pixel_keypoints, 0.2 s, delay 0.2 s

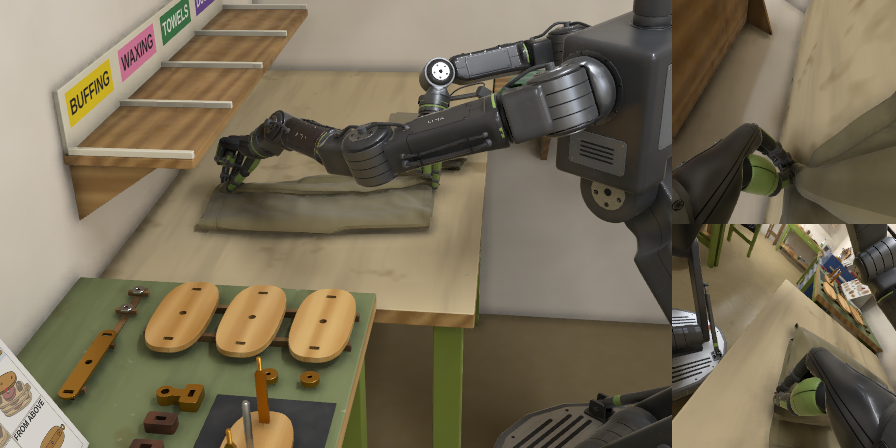R 206 -88 1969, 4 89 46, -26 45 -85, 0, tips 15 39 126, 16 53 126, 7 45 63, -10 43 56, -22 41 51. L -224 -88 1979, -48 78 40, 42 60 -68, 0, tips 15 -36 126, 24 -50 126, 7 -50 127, -10 -43 56, -22 -42 51. Base. Camera 855, -4 -89 -46

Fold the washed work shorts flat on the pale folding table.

R601340501600420498598425498t501516495i502487496m500500500r500500500l500500500 L418366500t501484495i498507497m498509495
